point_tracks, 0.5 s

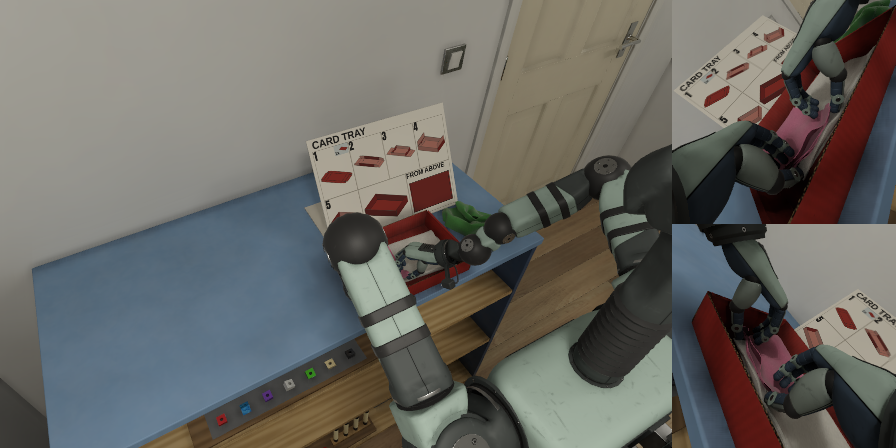R 173 121 1121, -29 65 70, -78 -58 22, 16, tips 13 25 104, 18 53 105, 4 54 105, -11 54 102. L 94 148 1097, 10 51 86, 6 86 -51, 16, tips 13 -25 104, 18 -54 105, 3 -54 105, -11 -54 102. Base. Camera 911, 0 -71 -71
0: (424.3, 241.4, 1.037)
1: (409.8, 275.5, 1.117)
2: (398.1, 266.8, 1.125)
3: (0.013, 0.025, 0.104)
4: (0.018, 0.053, 0.105)
5: (0.004, 0.054, 0.105)
6: (-0.011, 0.054, 0.102)
10: (371.7, 262.1, 0.995)
11: (373.9, 290.0, 1.088)
12: (372.4, 276.4, 1.107)
13: (0.013, -0.025, 0.104)
14: (0.018, -0.054, 0.105)
15: (0.003, -0.054, 0.105)
16: (-0.011, -0.054, 0.102)
base: (0.000, 0.000, 0.000)

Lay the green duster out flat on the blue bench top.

0: (424.5, 239.6, 1.038)
1: (414.9, 278.2, 1.110)
2: (397.7, 266.4, 1.124)
3: (0.013, 0.017, 0.104)
4: (0.018, 0.061, 0.105)
5: (0.004, 0.062, 0.105)
6: (-0.011, 0.062, 0.102)
10: (370.5, 260.9, 0.994)
11: (375.1, 294.3, 1.078)
12: (372.6, 275.6, 1.107)
13: (0.012, -0.017, 0.105)
14: (0.018, -0.061, 0.105)
15: (0.003, -0.061, 0.105)
16: (-0.011, -0.062, 0.102)
